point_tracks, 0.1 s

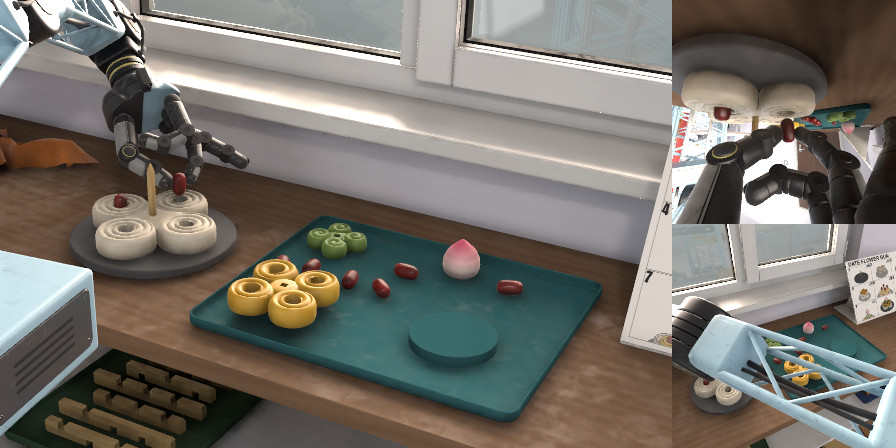R -243 -74 1641, 42 82 -40, 87 -24 43, 14, tips 0 -13 176, 30 124 157, 0 24 181, -30 -25 119. Camera 716, 2 -91 -42
0: (142.1, 109.6, 1.689)
1: (159.6, 175.2, 1.634)
2: (181.0, 170.3, 1.648)
3: (0.000, -0.013, 0.176)
4: (0.030, 0.124, 0.157)
5: (0.000, 0.024, 0.181)
6: (-0.030, -0.025, 0.119)

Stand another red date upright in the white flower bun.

0: (142.2, 112.2, 1.691)
1: (164.1, 176.8, 1.639)
2: (176.8, 173.9, 1.647)
3: (0.000, -0.008, 0.173)
5: (0.000, 0.017, 0.179)
